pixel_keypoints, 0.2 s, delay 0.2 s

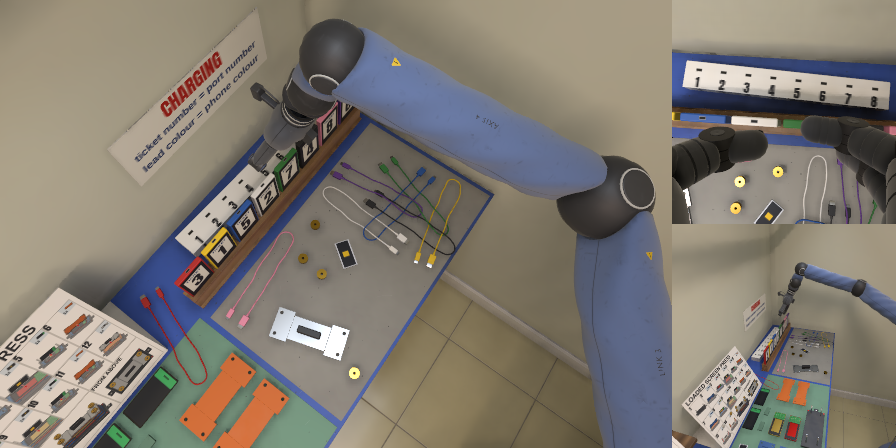R -123 -159 889, -34 15 93, 58 -74 33, 43, tips 0 -24 158, 15 22 160, -15 60 178. Base. Camera 1880, 1 -35 -94

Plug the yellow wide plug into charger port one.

R445342511425393511442365510t500500500i500500500m500500500 B500500500
